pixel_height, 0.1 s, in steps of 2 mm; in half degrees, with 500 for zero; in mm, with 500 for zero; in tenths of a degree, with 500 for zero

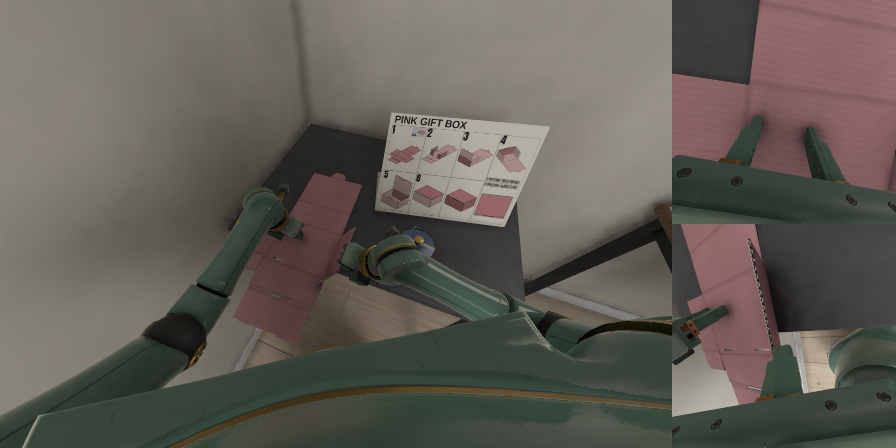R 26 538 239, -40 86 33, 83 49 -26, 0. L -138 594 376, 13 95 28, 91 0 -41, 50. Base. Camera 1461, 0 82 57, 100 0 0

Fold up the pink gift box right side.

R348265465499497492501 L291233430499500500501 B500500500
